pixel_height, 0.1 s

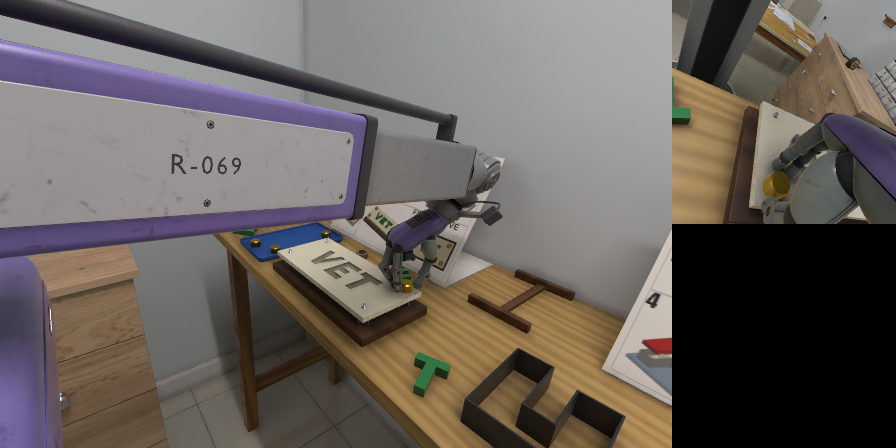R 137 324 556, 0 100 0, -98 0 -21, 27, tips 15 26 122, 24 68 123, 6 69 123, -9 31 78, -18 32 70. Base. Camera 391, 1 36 93, 100 -2 0

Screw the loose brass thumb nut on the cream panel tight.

R406281067499497500479t500505500i500493499m500495500r500500499l500500500 B500500500
